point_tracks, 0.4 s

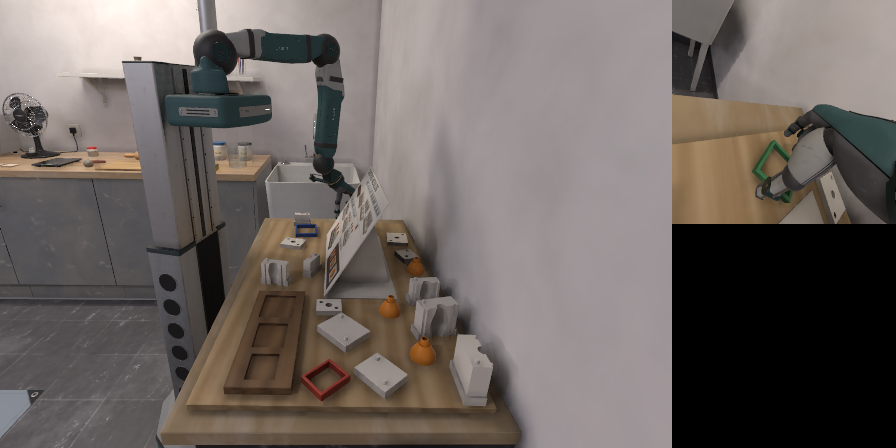R 44 -43 1385, 4 96 29, 78 -22 59, 56, tips 15 -2 125, 15 95 126, 6 43 74. Base. Camera 528, 2 -93 -36
0: (345.1, 181.7, 1.350)
1: (338.7, 213.9, 1.363)
2: (353.4, 210.1, 1.408)
3: (0.015, -0.002, 0.125)
4: (0.015, 0.095, 0.126)
5: (0.006, 0.043, 0.074)
base: (0.000, 0.000, 0.000)

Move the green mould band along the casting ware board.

0: (349.3, 184.3, 1.354)
1: (341.7, 216.2, 1.370)
2: (356.8, 212.7, 1.412)
3: (0.016, -0.002, 0.125)
5: (0.006, 0.044, 0.074)
